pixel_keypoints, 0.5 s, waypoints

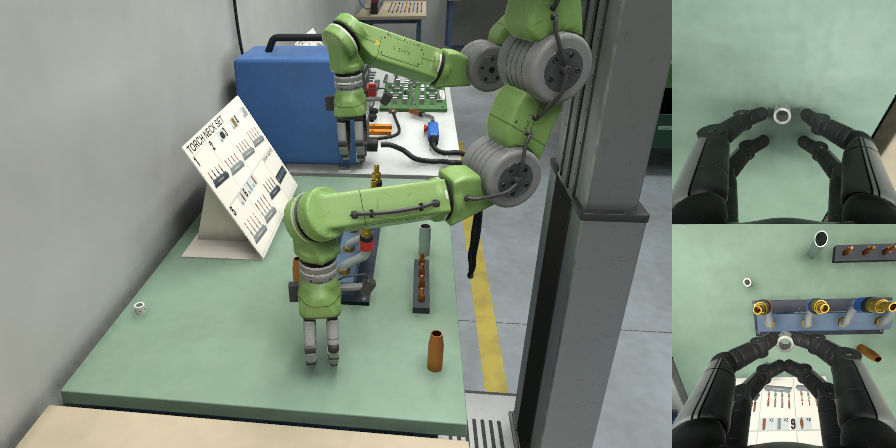R 41 -156 1288, 9 89 45, -13 46 -88, 12, tips 18 -12 147, 18 16 146, -18 5 146, -18 -6 146. L -23 213 980, 3 89 45, 4 45 -89, 35, tips 18 25 146, 18 -26 147, -18 -25 147, -18 25 147. Base. Camera 652, -3 -89 -45

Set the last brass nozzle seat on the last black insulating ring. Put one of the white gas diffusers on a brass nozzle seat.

R521327464526405461526410469t500504498i500494498m500494497r500506497 L483599501486703501485672501t500500500i500499500m500500500r500500499 B500500500
